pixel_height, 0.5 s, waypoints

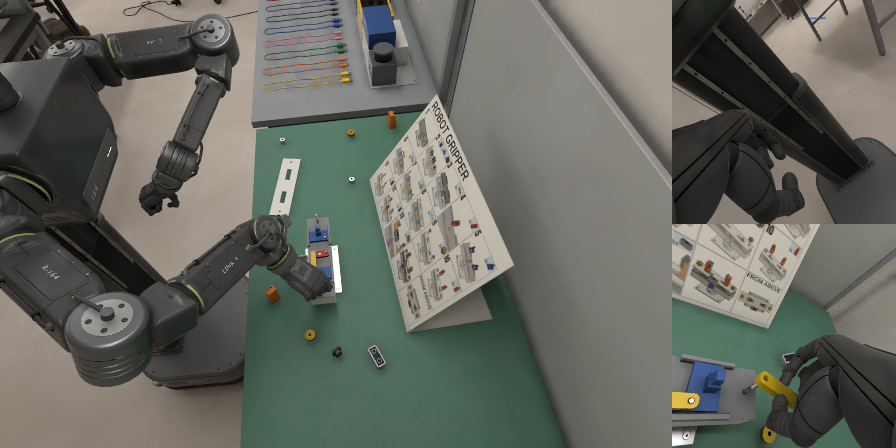R -98 779 353, 0 100 -1, 90 0 -45, 3, tips 14 27 90, 17 47 91, 5 38 53, -8 36 47, -18 35 43. L -484 755 576, -4 100 0, 100 4 7, 9, tips 15 -24 90, 15 -54 92, 5 -37 62, -9 -33 56, -18 -33 50. Base. Camera 912, -5 83 56, 100 7 0

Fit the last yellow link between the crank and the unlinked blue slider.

R325241121501439500497t501505498i500494496r500500500l500500500 L164207157500500500499t500500500i500500500m500500500r500500500l500500499 B500500500
